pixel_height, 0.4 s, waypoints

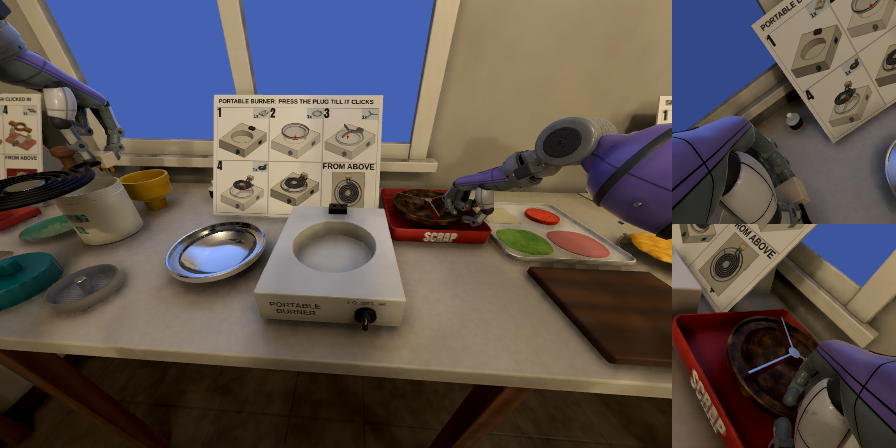R 277 266 430, -7 100 1, -42 -4 91, 6, tips 18 32 107, 18 62 108, 7 44 73, -10 40 66. L -402 105 384, -1 99 -14, -6 -14 -99, 19, tips 14 -30 124, 23 -64 125, 7 -64 124, -10 -43 56. Base. Head 3 33. Camera 297, 0 54 84, 100 0 0

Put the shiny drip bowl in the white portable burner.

R462209058500500500499t500500500i500500500m500500502r500500500 L098152193500500500485t502477492i499509498m498510496r500500500 B500500500
